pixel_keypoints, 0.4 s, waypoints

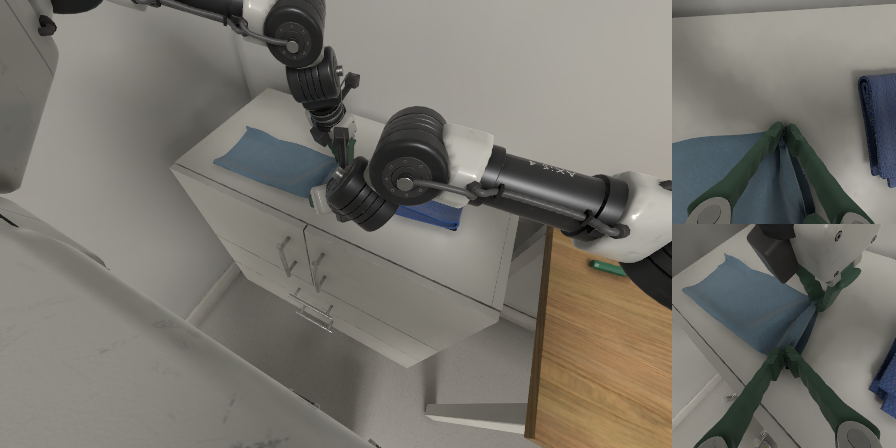R -21 -65 585, -23 -11 97, 94 -27 19, 1. L 21 -162 664, 23 32 92, 73 57 -38, 4. Camera 1275, 0 -56 -83

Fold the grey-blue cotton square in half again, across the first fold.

R503455501484456500495452502 L494355507508403508503398504
